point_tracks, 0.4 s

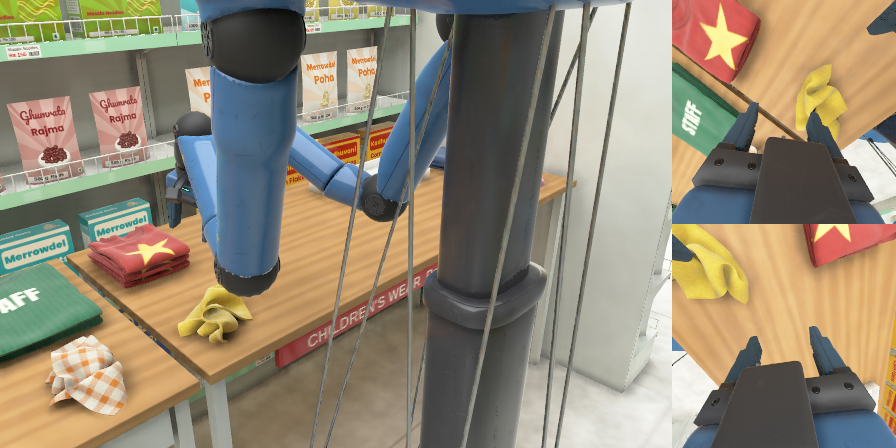R -213 -41 1273, -20 83 52, -57 -53 62, 70. L -302 7 1164, -18 81 56, 91 36 -23, 70. Base. Camera 1454, -1 -92 -40
0: (248.3, 158.4, 1.211)
1: (251.1, 215.4, 1.245)
2: (232.8, 195.2, 1.301)
10: (192.4, 177.6, 1.096)
11: (208.8, 234.4, 1.154)
12: (172.3, 218.9, 1.174)
base: (0.000, 0.000, 0.000)

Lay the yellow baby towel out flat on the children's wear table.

0: (238.5, 177.0, 1.187)
1: (243.0, 235.0, 1.217)
2: (228.8, 215.3, 1.278)
10: (180.7, 199.2, 1.071)
11: (200.3, 255.9, 1.126)
12: (161.8, 244.1, 1.141)
